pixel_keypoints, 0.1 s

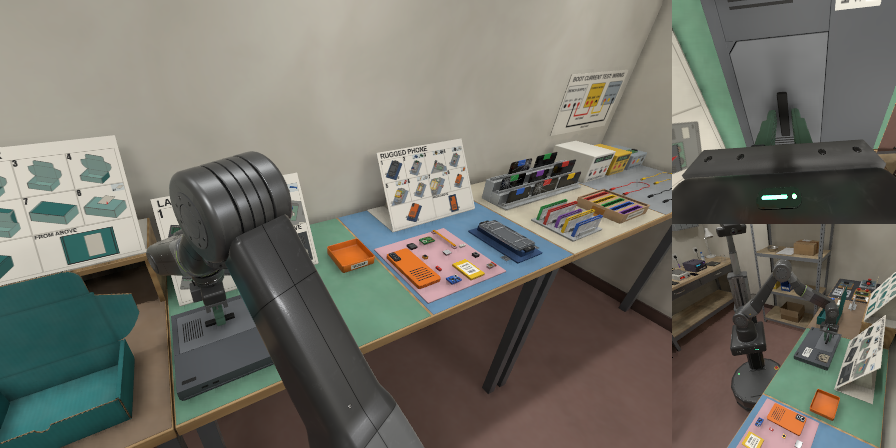R -288 228 793, -1 85 52, 44 47 -76, 21. Base. Camera 659, 0 -85 -52

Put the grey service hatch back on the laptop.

R374579499382624506386647491 B500500500
